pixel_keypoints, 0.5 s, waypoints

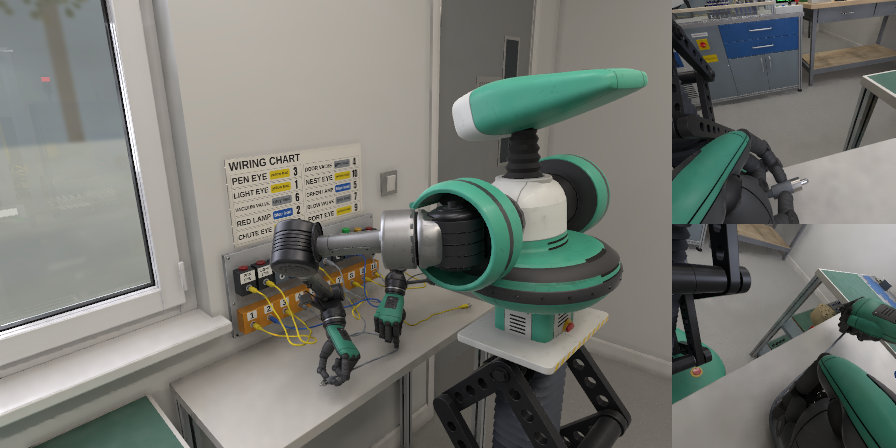R 170 340 1188, 6 96 25, -40 26 -88, 0, tips 21 44 80, 17 48 125, 6 44 74, -10 40 66, -22 38 60. L -17 380 992, -34 93 -13, -71 -16 69, 3, tips 17 -34 107, 19 -57 108, 7 -45 63, -11 -43 56, -22 -42 51. Base. Camera 666, -5 -96 -27

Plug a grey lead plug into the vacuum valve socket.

R557619500559674500557679500t501500500i500497499m500500500r500500500l500500500 L506666494487738492491742496t502492496i502509495m500500499r500500500l500500501 B500500500
